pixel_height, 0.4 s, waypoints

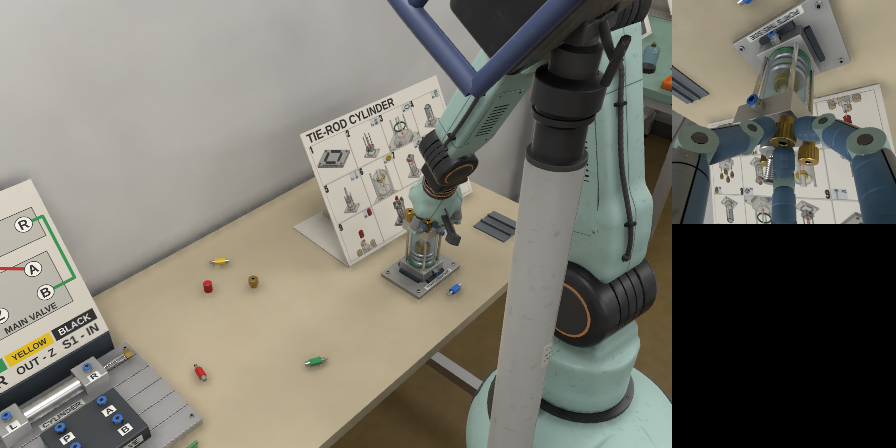R 175 753 993, 0 88 47, -97 -12 23, 17, tips 0 -15 145, 13 9 146, -15 9 146. Base. Camera 916, 0 61 79, 100 0 0

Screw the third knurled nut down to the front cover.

R427220163501591549486t500503499i497500499m504495497 B500500500
